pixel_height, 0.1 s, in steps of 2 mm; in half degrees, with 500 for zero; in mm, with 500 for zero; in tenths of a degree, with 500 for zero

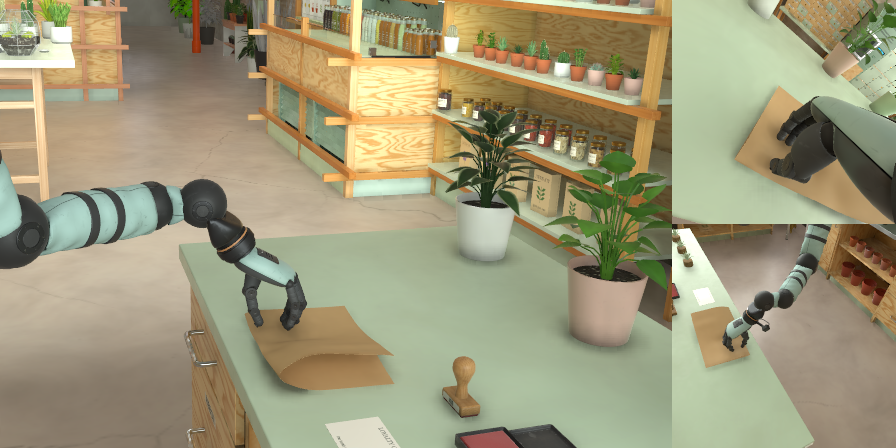R -85 566 1274, 0 100 0, 98 0 22, 28, tips 15 26 125, 22 69 125, 5 70 125, -13 69 122, -33 70 110. Base. Camera 1482, 1 30 95, 100 -4 0

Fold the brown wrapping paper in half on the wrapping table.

R252320457500494500502t500498500i500500500r500500500l500499500
